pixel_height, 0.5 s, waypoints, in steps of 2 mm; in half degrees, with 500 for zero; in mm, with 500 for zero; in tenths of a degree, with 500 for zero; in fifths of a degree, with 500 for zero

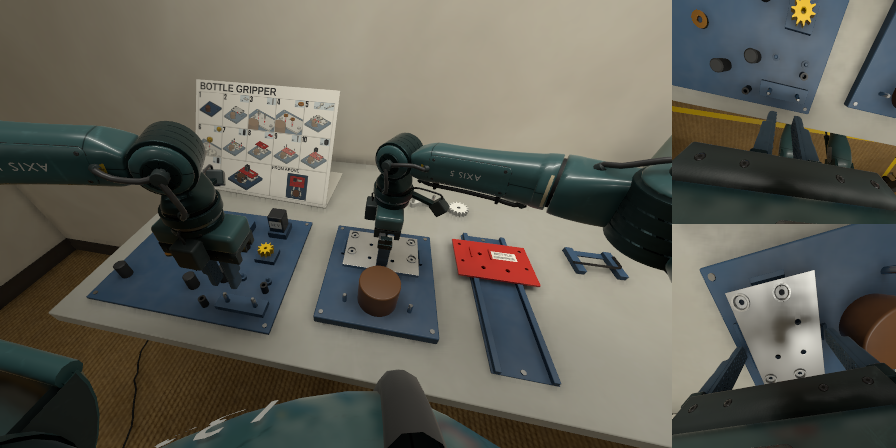R 100 412 390, -1 100 0, -19 0 -98, 110. L -175 342 252, 0 100 0, 98 0 -19, 22. Base. Head 12 42. Camera 1279, 0 67 74, 100 0 0

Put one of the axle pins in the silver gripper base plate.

R424244456500500499500 L249290443499501499500 B500500500
